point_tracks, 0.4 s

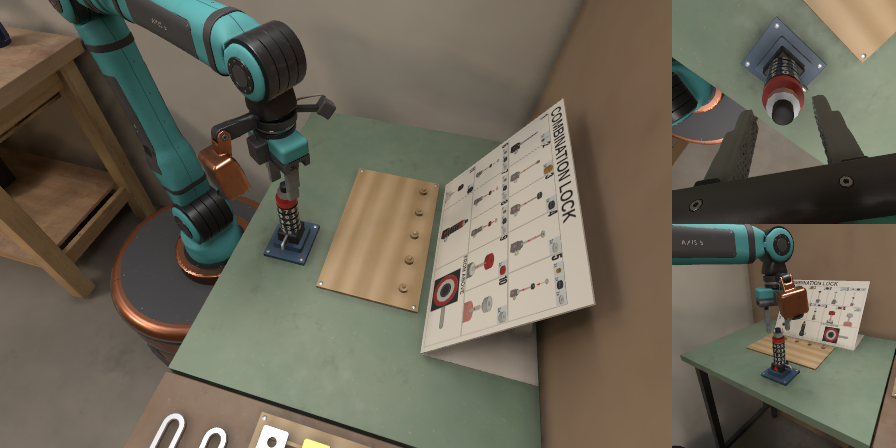R -92 -71 680, 0 63 78, 61 62 -50, 48. Camera 655, 0 -63 -78
0: (274.6, 126.5, 0.587)
1: (272.3, 171.9, 0.697)
2: (293.4, 193.7, 0.663)

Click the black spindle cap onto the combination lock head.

0: (269.5, 101.4, 0.556)
1: (267.8, 152.9, 0.666)
2: (290.2, 175.3, 0.632)
